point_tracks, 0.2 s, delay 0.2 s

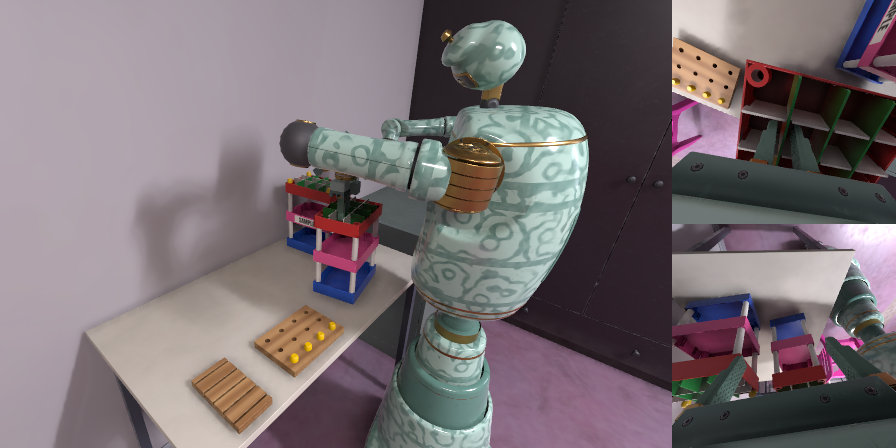R 173 -178 1292, -26 97 -5, 90 22 -38, 110. L 22 -28 1013, -4 91 42, 44 -36 82, 20. Base. Camera 679, 4 -91 -42
0: (386.4, 148.9, 1.298)
1: (363.5, 175.2, 1.317)
2: (394.8, 180.7, 1.268)
10: (344.3, 176.6, 0.963)
11: (344.9, 211.8, 1.030)
12: (339.5, 216.2, 0.997)
base: (0.000, 0.000, 0.000)

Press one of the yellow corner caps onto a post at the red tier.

0: (386.5, 148.9, 1.298)
1: (363.6, 175.2, 1.317)
2: (394.8, 180.7, 1.267)
10: (344.7, 168.5, 0.950)
11: (345.3, 204.7, 1.017)
12: (339.9, 209.0, 0.984)
